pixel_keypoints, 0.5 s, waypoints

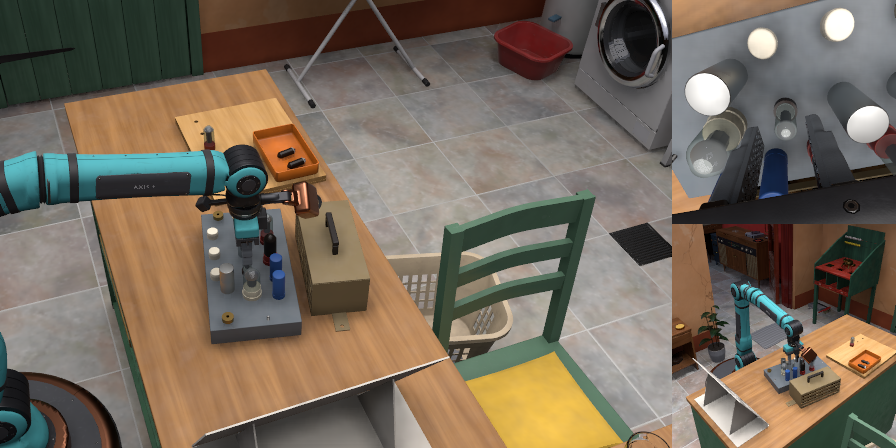R -193 61 1696, -5 74 67, -18 -67 72, 36. Base. Camera 1312, 5 -74 -67

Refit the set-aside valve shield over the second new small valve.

R386488467390568466388537470 B500500500
